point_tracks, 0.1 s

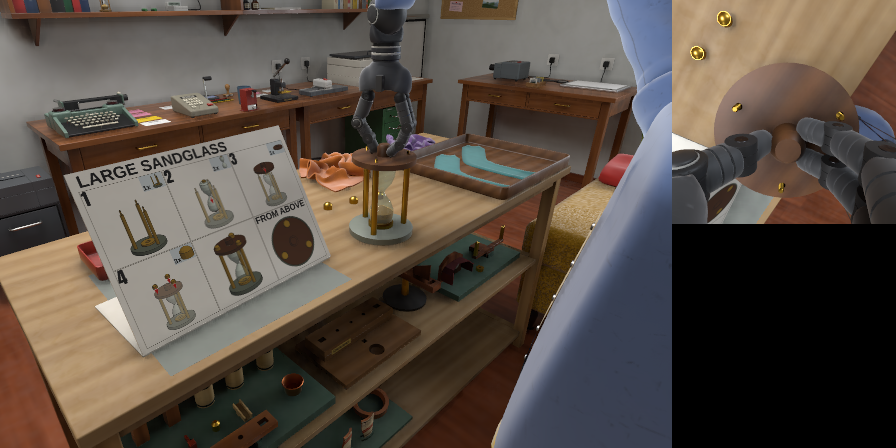R 105 -175 993, 2 90 43, 94 14 -32, 20, tips 0 -21 176, 15 21 177, -15 22 178. Base. Camera 493, -1 -90 -44
0: (383.9, 88.0, 0.942)
1: (373.6, 143.2, 1.000)
2: (391.1, 144.6, 0.987)
3: (0.000, -0.021, 0.176)
4: (0.015, 0.021, 0.177)
5: (-0.015, 0.022, 0.178)
base: (0.000, 0.000, 0.000)

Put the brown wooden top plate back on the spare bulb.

0: (383.9, 88.6, 0.943)
1: (373.5, 143.7, 1.001)
2: (391.2, 145.2, 0.988)
3: (0.000, -0.022, 0.176)
4: (0.015, 0.022, 0.177)
5: (-0.015, 0.023, 0.178)
